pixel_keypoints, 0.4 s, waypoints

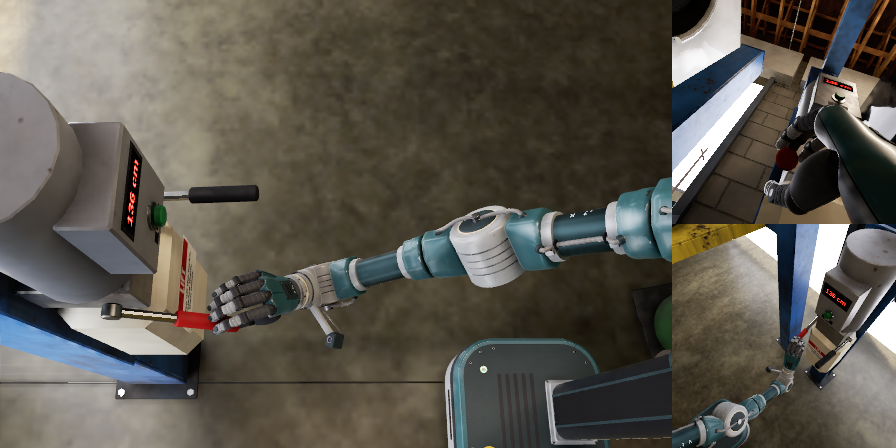R -177 158 1004, -89 36 -26, 14 -33 -93, 41, tips 15 21 125, 21 74 126, 4 80 126, -12 73 121, -27 75 109. Camera 2050, 0 -32 -95

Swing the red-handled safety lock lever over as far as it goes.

R455606500385654492384647508t500500500i500498500m500485498r500500500l500500500
